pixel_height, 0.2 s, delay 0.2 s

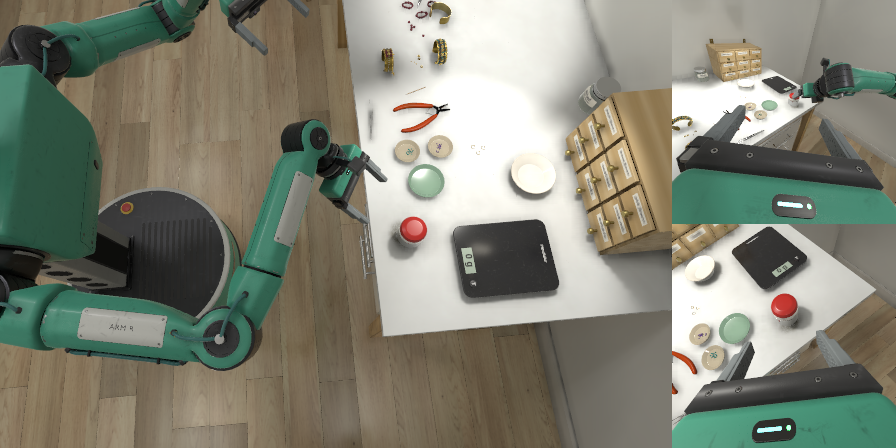R 72 838 324, 64 72 -27, -40 1 -92, 92. L -111 679 627, 73 25 -64, -67 4 -74, 110. Camera 962, -1 95 30, 100 1 0

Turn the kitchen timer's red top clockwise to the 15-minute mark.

done
